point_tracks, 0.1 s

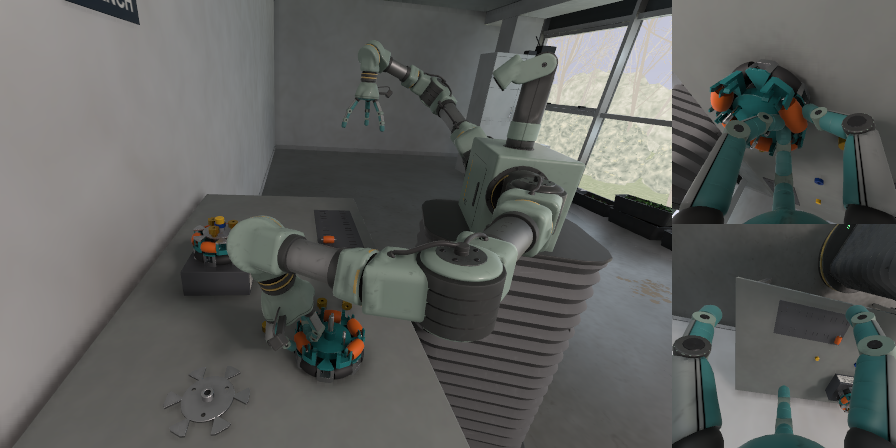R 108 -380 1229, -7 91 41, -20 39 -90, 142, tips 0 -82 147, 71 41 147, -71 41 147. L -56 213 617, 25 78 58, -84 47 -27, 15, tips 0 32 146, 6 -4 144, -7 -4 146. Base. Camera 513, 7 -91 -41
0: (366.7, 89.9, 1.179)
1: (365.6, 121.5, 1.302)
2: (360.5, 126.3, 1.156)
3: (0.000, -0.082, 0.147)
4: (0.071, 0.041, 0.147)
5: (-0.071, 0.041, 0.147)
10: (284.4, 293.0, 0.547)
11: (297.7, 339.0, 0.612)
12: (313.4, 328.8, 0.621)
13: (0.000, 0.032, 0.146)
14: (0.006, -0.004, 0.144)
15: (-0.007, -0.004, 0.146)
base: (0.000, 0.000, 0.000)

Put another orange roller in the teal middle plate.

10: (284.4, 292.8, 0.547)
11: (298.1, 338.7, 0.612)
12: (313.1, 329.0, 0.621)
